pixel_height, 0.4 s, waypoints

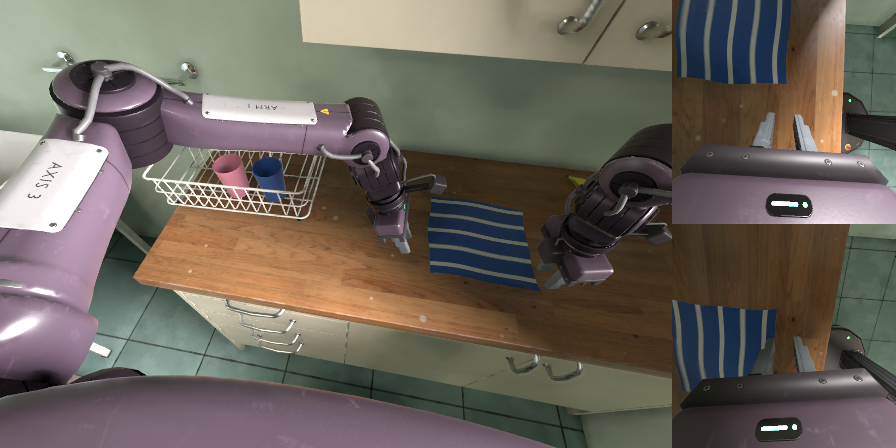R 405 510 249, 16 99 0, -2 0 -100, 26. L 143 518 331, 39 92 -10, -22 -1 -97, 27. Camera 621, 0 81 59, 100 0 0

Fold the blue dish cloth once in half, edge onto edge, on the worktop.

R555277067500531496500 L443256069500500494500
